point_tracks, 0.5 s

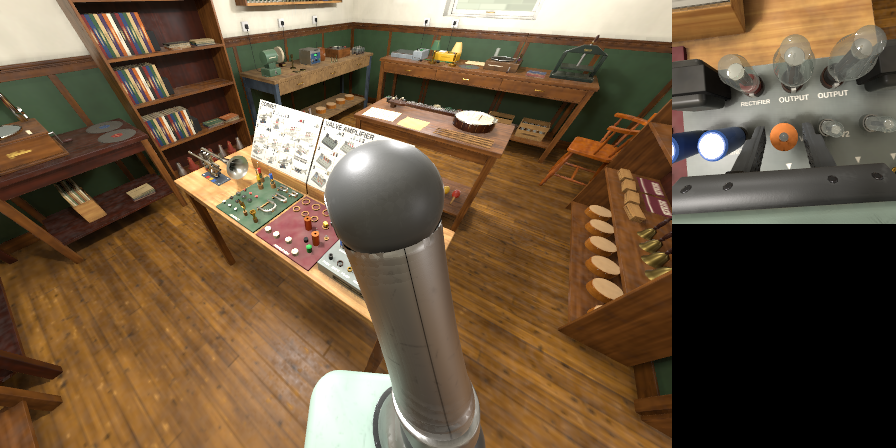R 125 99 752, 24 43 87, 78 45 -43, 43. Head 5 46. Camera 718, 0 -70 -72
0: (368.4, 239.5, 0.647)
1: (364.4, 248.0, 0.765)
2: (380.3, 257.4, 0.738)
head: (0.079, 0.799)

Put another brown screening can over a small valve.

0: (366.5, 230.3, 0.617)
1: (362.4, 240.8, 0.735)
2: (379.1, 250.2, 0.708)
head: (0.077, 0.799)
